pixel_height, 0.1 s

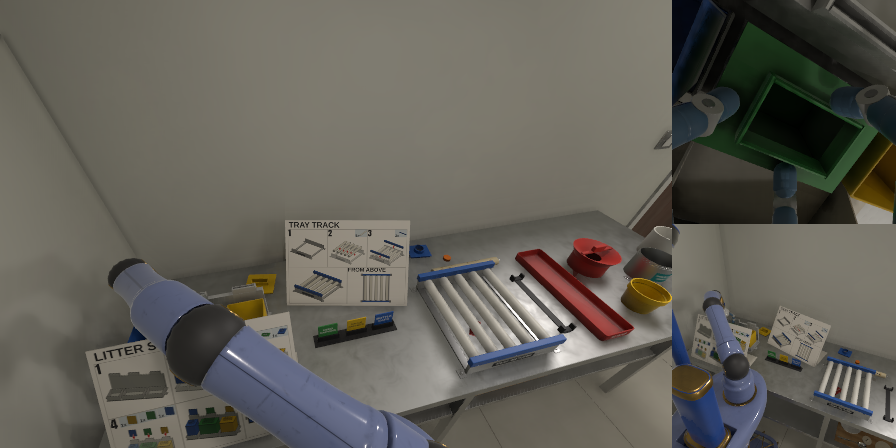R -414 674 439, 0 97 23, 97 -6 24, 66, tips 0 -41 146, 36 21 146, -35 21 145. Base. Camera 828, 0 61 79, 100 0 0

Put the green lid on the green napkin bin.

R183320153500500500508t500499500i501501500m492503501 B500500500
